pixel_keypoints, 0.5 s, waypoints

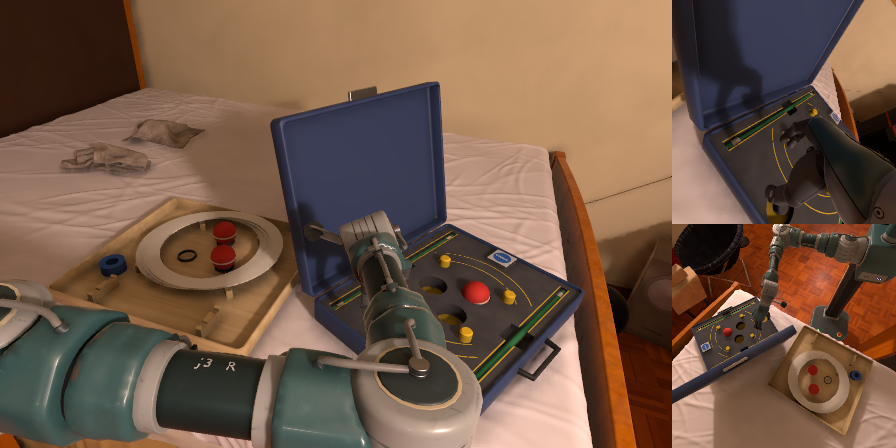R 72 135 821, -4 85 53, 43 -47 77, 66, tips 15 6 124, 24 88 126, 6 87 125, -10 40 66, -21 39 59. Base. Camera 648, 4 -85 -53

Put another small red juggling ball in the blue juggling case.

R510516463496621461517577469t500497500i500502500m500503500r500500500l500500500 B500500500
